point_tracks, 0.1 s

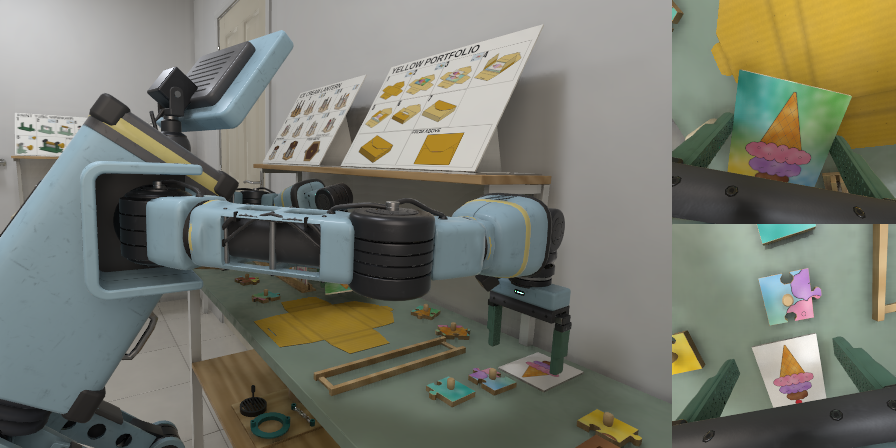R 312 212 678, 0 99 17, -53 -14 84, 102. L 22 139 1034, 13 96 26, -99 14 -2, 104. Base. Camera 355, 3 -99 -15
0: (528.2, 280.8, 0.658)
1: (558.4, 366.2, 0.627)
2: (491.2, 336.3, 0.729)
10: (337.7, 233.0, 1.003)
11: (319.7, 281.3, 1.033)
12: (367.9, 274.4, 1.035)
base: (0.000, 0.000, 0.000)

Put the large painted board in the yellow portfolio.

0: (536.1, 282.4, 0.671)
1: (565.7, 366.4, 0.638)
2: (498.5, 337.2, 0.741)
10: (336.4, 238.6, 0.953)
11: (316.4, 290.7, 0.964)
12: (362.1, 283.1, 0.993)
